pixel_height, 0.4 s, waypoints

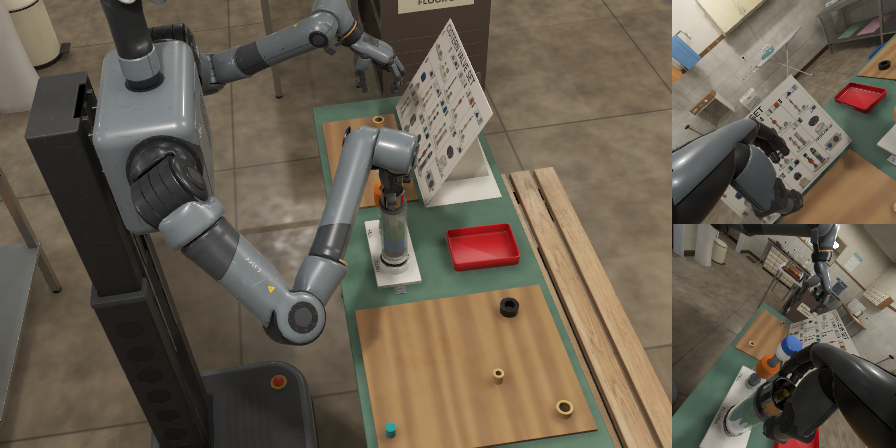R 34 1080 1169, 1 100 -1, 7 1 100, 57, tips 17 9 124, 27 83 125, 6 83 124, -13 41 66. L 21 1058 1517, 0 100 0, -100 0 5, 50, tips 17 -13 124, 27 -80 125, 6 -80 125, -13 -41 66. Base. Camera 1310, -5 70 71, 100 8 0

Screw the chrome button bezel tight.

R392190231501410501501t499501500i500500500m500501500r500500501 L378085253500499500501t500500500i500499500m500500500r500500500 B500500500
